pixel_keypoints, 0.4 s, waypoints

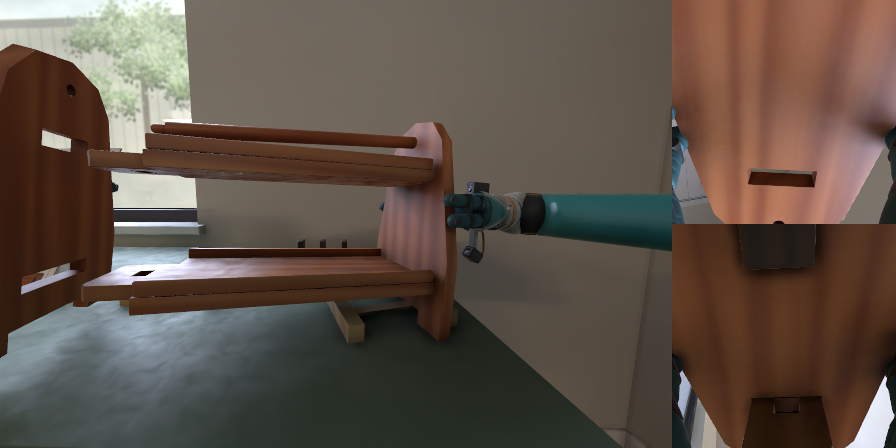R 114 -23 330, -96 -2 -28, 27 10 -96, 126, tips 0 -80 143, 12 83 141, -12 77 144. L -289 -43 225, 94 17 29, -27 -9 96, 126, tips 0 80 142, 12 -80 142, -12 -76 145. Base. Head -9 6. Camera 161, 0 -100 -10

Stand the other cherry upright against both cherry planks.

R641486506553479506615486509t500529508i500484506m500471508 L086409430263454458118442420t500474507i500519506m500525507 B500500500
